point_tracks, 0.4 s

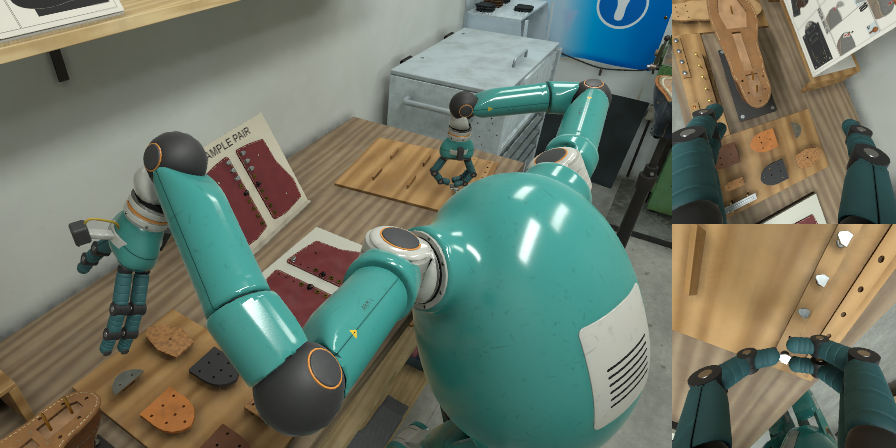R 324 -110 1408, 0 81 58, 100 -2 3, 7, tips 0 -13 129, 12 10 129, -12 12 130. L -319 105 678, -55 77 33, -55 -63 55, 126, tips 0 75 145, 12 -74 147, -12 -74 147. Base. Camera 1611, 0 -81 -58
0: (456.2, 145.3, 1.338)
1: (445.2, 183.8, 1.407)
2: (454.8, 183.7, 1.408)
3: (0.000, -0.013, 0.129)
4: (0.012, 0.010, 0.129)
5: (-0.012, 0.012, 0.130)
10: (136.1, 233.3, 0.638)
11: (84.8, 264.5, 0.718)
12: (116.2, 341.8, 0.638)
13: (0.000, 0.075, 0.145)
14: (0.012, -0.074, 0.147)
15: (-0.012, -0.074, 0.147)
base: (0.000, 0.000, 0.000)

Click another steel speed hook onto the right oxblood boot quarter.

0: (429.8, 149.4, 1.305)
1: (420.2, 187.9, 1.378)
2: (429.3, 189.1, 1.373)
3: (0.000, -0.012, 0.129)
5: (-0.012, 0.010, 0.129)
10: (135.9, 233.3, 0.638)
11: (84.7, 264.5, 0.718)
12: (116.1, 341.7, 0.638)
